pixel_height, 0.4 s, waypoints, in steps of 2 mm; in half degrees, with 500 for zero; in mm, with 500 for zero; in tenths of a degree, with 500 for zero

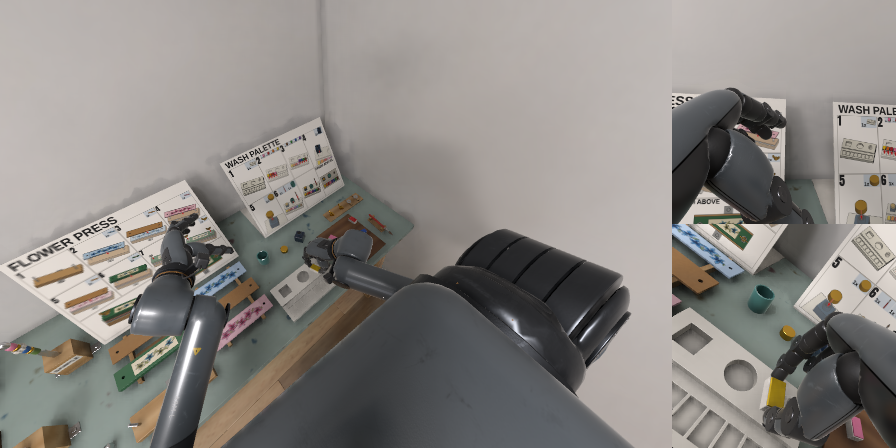R -63 661 341, -10 99 -4, -76 -5 64, 14, tips 16 25 124, 25 65 125, 6 45 64, -13 42 56. L -305 462 319, 24 65 72, 79 30 -53, 96, tips 17 13 122, 29 -106 123, 6 -107 125, -18 -107 121. Base. Camera 1535, 0 79 61, 100 0 0

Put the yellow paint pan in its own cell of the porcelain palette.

R299292434497531503486t502511498i499489497m500499500r500499500 L208234537 B500500500
